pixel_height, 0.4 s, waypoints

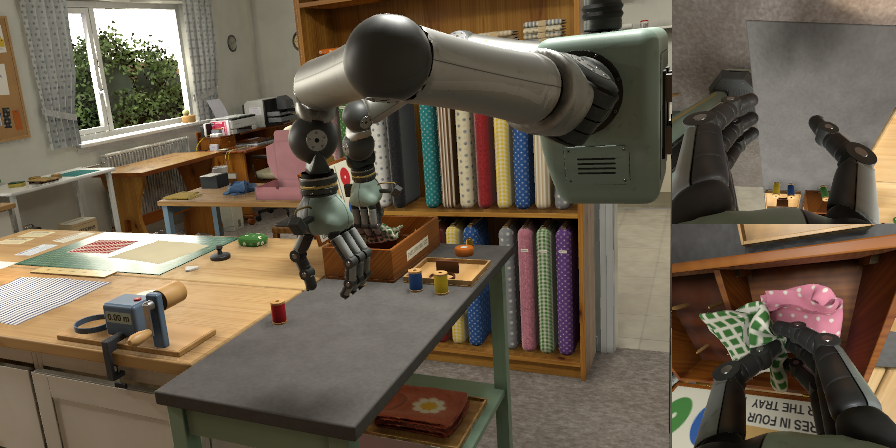R 53 433 1681, 8 99 15, -46 17 -87, 0, tips 0 -12 143, 23 -3 144, 0 5 148, -23 -5 144. L -43 348 1063, 2 100 -1, -86 2 50, 59, tips 0 39 145, 23 -37 147, 0 -38 147, -23 -38 147. Base. Camera 526, -2 23 97, 100 10 0

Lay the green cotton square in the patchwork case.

R369248060485500508500t500508496i500500500m500490496r500500500 L330281178500500500501t500500500i500500500m500500500r500500500 B500500500
